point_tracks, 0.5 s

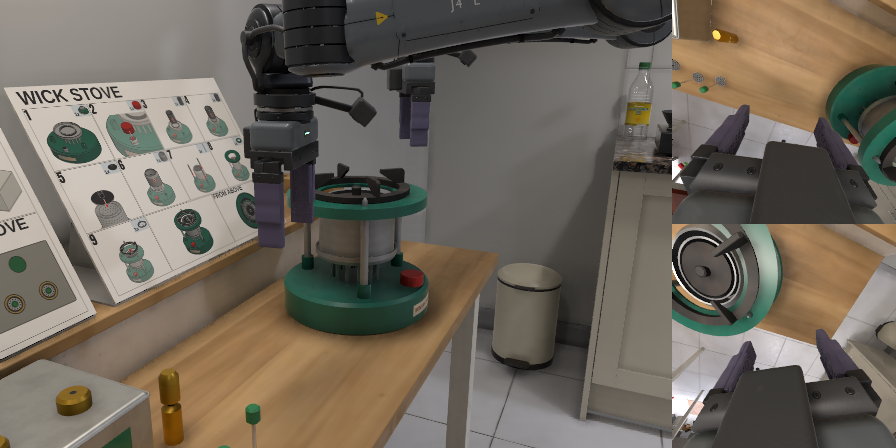R 134 -155 1014, 0 96 27, -8 -27 96, 87. L -57 0 685, 0 96 28, 27 -27 93, 94. Base. Camera 400, 0 -96 -27
0: (414.3, 63.4, 0.982)
1: (418.3, 138.7, 0.963)
2: (405.9, 130.9, 1.066)
10: (284.4, 120.3, 0.652)
11: (302.6, 211.0, 0.738)
12: (268.9, 236.7, 0.633)
base: (0.000, 0.000, 0.000)

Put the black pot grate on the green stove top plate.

0: (427.4, 65.0, 1.035)
1: (426.1, 136.5, 1.013)
2: (422.9, 129.1, 1.122)
10: (284.2, 120.2, 0.652)
11: (302.4, 211.0, 0.738)
12: (268.6, 236.7, 0.632)
